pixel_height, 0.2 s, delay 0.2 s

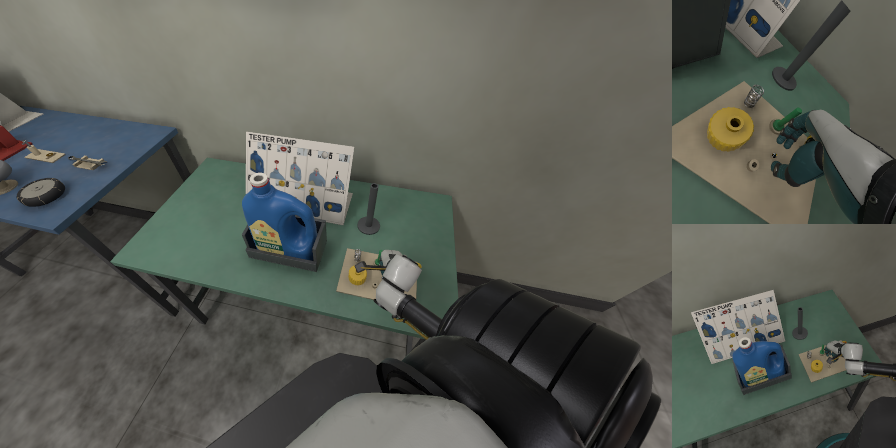R 160 761 436, 0 100 0, 11 0 99, 27, tips 15 26 124, 23 68 125, 7 68 125, -10 40 66, -21 39 60. Base. Head -36 49. Camera 804, 0 76 65, 100 0 0

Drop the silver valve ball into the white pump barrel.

R383275025500500500501t500500500i500500500m500500500r500500500l500500499 B500500500
